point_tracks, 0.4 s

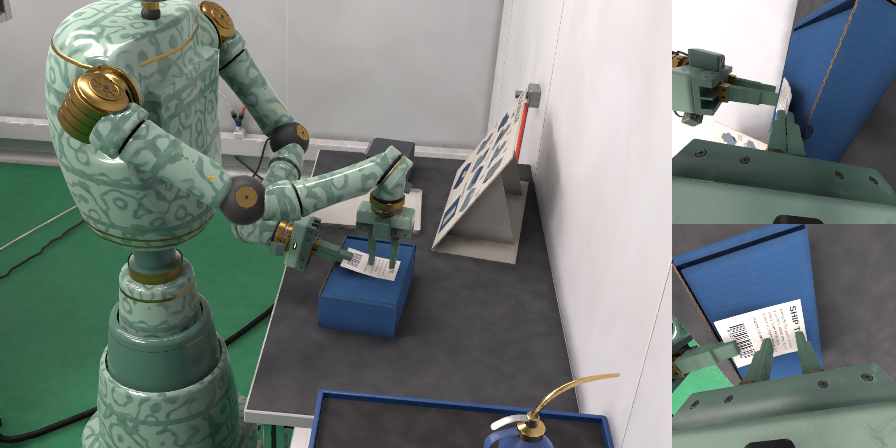R 95 74 1762, -4 86 51, 97 16 -19, 32. L 21 70 1788, 94 32 -8, -24 82 52, 0. Base. Camera 1912, 3 -86 -51
0: (385.4, 208.3, 1.700)
1: (368.8, 256.9, 1.767)
2: (393.7, 261.2, 1.757)
10: (291.0, 237.7, 1.798)
11: (343.9, 260.4, 1.793)
12: (346.3, 252.7, 1.783)
base: (0.000, 0.000, 0.000)

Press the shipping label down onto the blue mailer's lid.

0: (385.0, 216.5, 1.716)
1: (368.7, 264.4, 1.783)
2: (393.3, 268.6, 1.773)
10: (291.2, 236.2, 1.797)
11: (343.5, 261.1, 1.795)
12: (347.2, 248.8, 1.778)
